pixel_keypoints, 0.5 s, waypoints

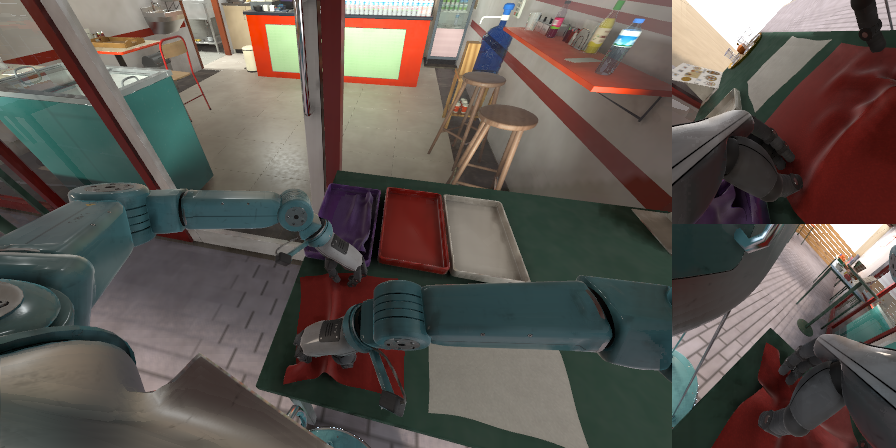R -16 249 455, 5 70 71, -98 -11 18, 51, tips 15 15 125, 21 84 125, 4 79 125. L 19 133 594, 0 69 72, -98 -15 14, 18, tips 15 -31 125, 21 -64 126, 4 -64 125. Base. Head 28 46. Camera 535, 0 -69 -72

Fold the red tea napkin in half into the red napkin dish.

R494661462515705473478693468t500500500i500496501m500500500 L508536504497579504516584503t499505500i501498501m500499501 B500500500
